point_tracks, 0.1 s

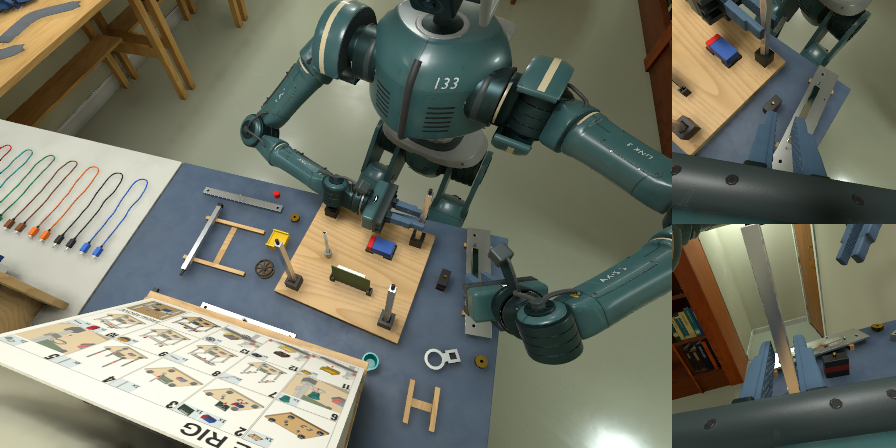R 187 -8 793, 91 33 -26, -42 79 -45, 21. L 255 100 646, -2 -15 99, 99 -12 0, 17. Base. Camera 805, -6 -51 -86
0: (369.2, 202.1, 0.824)
1: (422.9, 212.2, 0.802)
2: (417.0, 227.0, 0.784)
10: (511.0, 303.6, 0.528)
11: (487.9, 277.5, 0.646)
12: (467.2, 279.9, 0.646)
base: (0.000, 0.000, 0.000)

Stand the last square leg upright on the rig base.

0: (366.9, 201.1, 0.826)
1: (420.4, 211.1, 0.804)
2: (414.5, 225.9, 0.786)
10: (511.1, 303.6, 0.527)
11: (487.9, 277.5, 0.646)
12: (467.3, 279.9, 0.646)
